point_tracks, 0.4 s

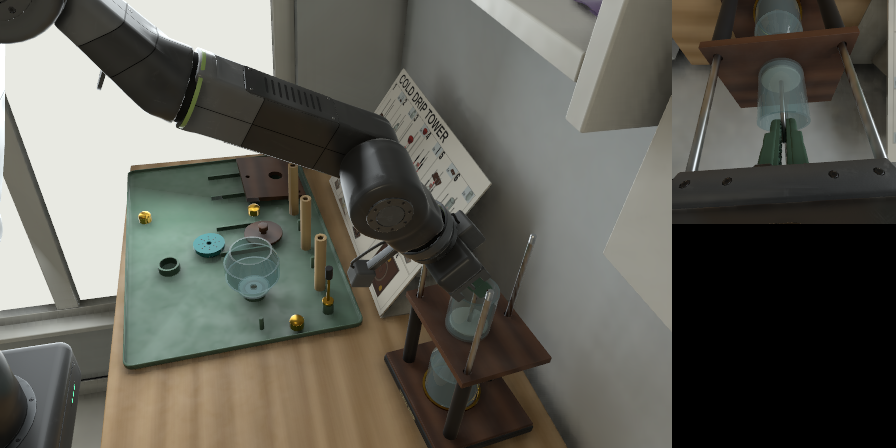R 178 75 708, 59 48 65, -32 -60 74, 5. Base. Camera 734, 3 -78 -62
0: (431.2, 238.3, 0.631)
1: (482.2, 289.4, 0.699)
2: (472.1, 276.0, 0.718)
base: (0.000, 0.000, 0.000)

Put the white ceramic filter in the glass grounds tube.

0: (431.2, 238.3, 0.631)
1: (484.6, 292.0, 0.696)
2: (470.1, 272.6, 0.722)
